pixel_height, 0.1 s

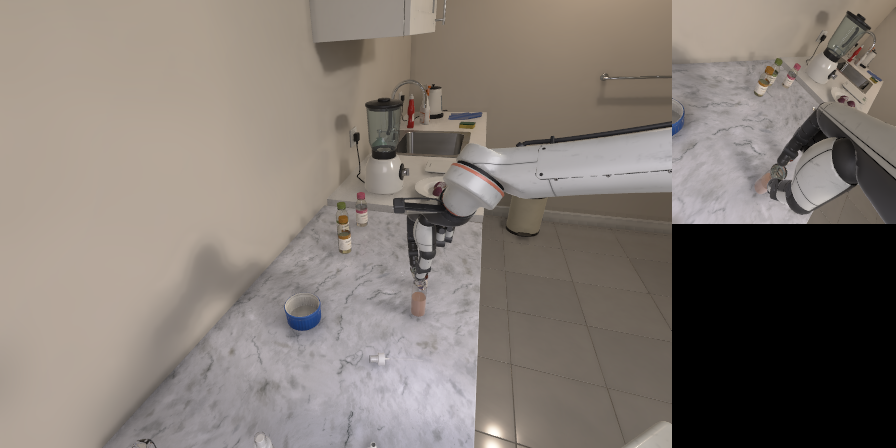R 148 450 598, -9 100 -1, -6 0 100, 12, tips 22 42 177, 22 86 178, 10 64 89, -14 61 79, -31 59 72. Camera 612, -3 49 87, 100 7 0

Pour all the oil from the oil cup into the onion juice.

R424260160501504497488t501510498i501490497m500500500r500500500l501500501
